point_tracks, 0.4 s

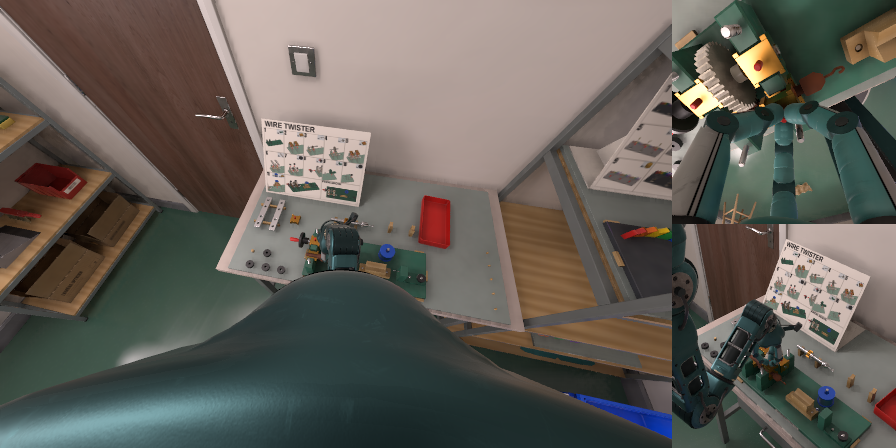R -6 98 739, 0 50 87, 33 82 -47, 2, tips 0 -9 152, 8 5 151, -8 4 151. Base. Camera 817, 0 -50 -87
0: (332.8, 236.5, 0.635)
1: (332.2, 249.8, 0.744)
2: (334.3, 255.6, 0.734)
3: (0.000, -0.009, 0.152)
4: (0.008, 0.005, 0.151)
5: (-0.008, 0.004, 0.151)
base: (0.000, 0.000, 0.000)

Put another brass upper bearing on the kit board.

0: (331.1, 228.8, 0.618)
1: (330.8, 243.8, 0.727)
2: (332.8, 249.2, 0.717)
3: (0.000, 0.002, 0.145)
4: (-0.006, -0.003, 0.143)
5: (0.006, -0.004, 0.142)
